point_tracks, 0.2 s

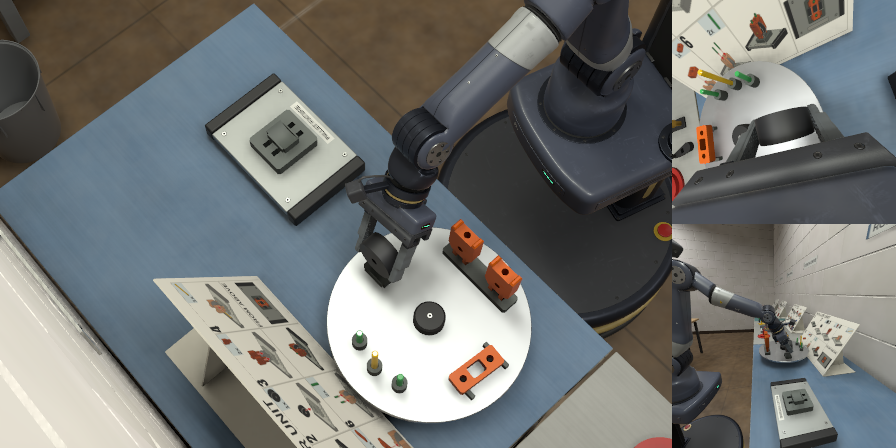R 67 53 1519, -25 77 58, -64 -58 50, 68. Base. Camera 1482, -2 -40 -92
0: (401.1, 196.0, 1.449)
1: (397.8, 274.9, 1.497)
2: (359.9, 240.8, 1.541)
base: (0.000, 0.000, 0.000)

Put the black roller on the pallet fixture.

0: (401.6, 194.5, 1.445)
1: (396.1, 271.9, 1.495)
2: (362.4, 241.6, 1.534)
